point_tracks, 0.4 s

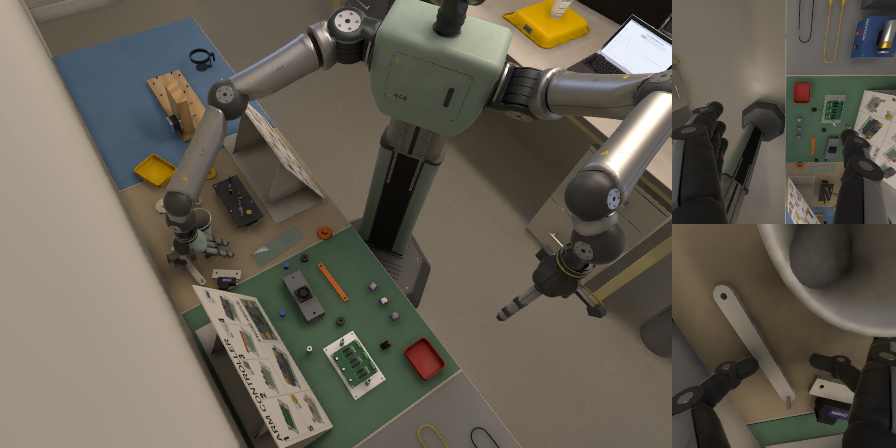R -423 109 1406, -8 53 84, 93 -27 26, 52, tips 0 -36 132, 23 99 133, 0 34 134, -23 103 129. L 395 150 932, -8 53 84, -87 37 -32, 126, tips 0 76 145, 23 -74 147, 0 -74 147, -23 -74 147. Base. Camera 2160, 8 -53 -84
0: (188.0, 239.2, 1.305)
1: (183.2, 262.6, 1.396)
2: (207.1, 255.6, 1.415)
3: (0.000, -0.036, 0.132)
4: (0.023, 0.099, 0.133)
5: (0.000, 0.034, 0.134)
6: (-0.023, 0.103, 0.129)
10: (561.2, 271.2, 0.831)
11: (504.0, 313.2, 0.909)
12: (557.9, 282.9, 0.955)
13: (0.000, 0.076, 0.145)
14: (0.023, -0.074, 0.147)
15: (0.000, -0.074, 0.147)
16: (-0.023, -0.074, 0.147)
base: (0.000, 0.000, 0.000)

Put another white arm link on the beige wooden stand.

0: (179.9, 238.3, 1.307)
1: (177.1, 261.0, 1.400)
2: (197.9, 255.7, 1.416)
3: (0.000, -0.032, 0.129)
4: (0.023, 0.102, 0.129)
5: (0.000, 0.027, 0.130)
10: (561.2, 271.3, 0.831)
11: (503.9, 313.3, 0.909)
12: (557.8, 283.0, 0.955)
